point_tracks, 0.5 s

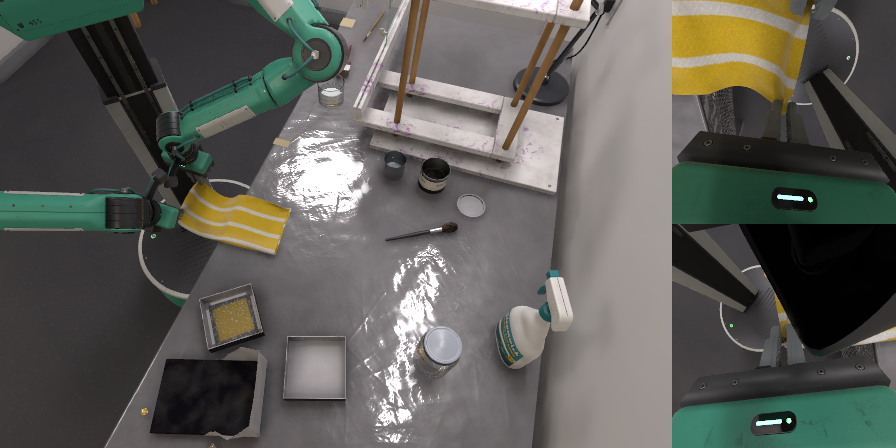R -405 -31 1082, 15 -4 99, 95 29 -13, 8. L -367 -120 1133, -4 40 92, -94 -32 10, 8. Camera 948, -1 -52 -86
0: (148.2, 211.4, 0.963)
1: (170.7, 209.3, 1.083)
2: (180.6, 212.5, 1.080)
10: (184.4, 153.5, 1.023)
11: (192.5, 176.5, 1.135)
12: (202.1, 179.8, 1.132)

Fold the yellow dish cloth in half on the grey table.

0: (147.8, 211.1, 0.961)
1: (170.4, 209.1, 1.082)
2: (180.4, 212.3, 1.078)
10: (184.5, 153.4, 1.023)
11: (192.6, 176.3, 1.134)
12: (202.3, 179.7, 1.132)
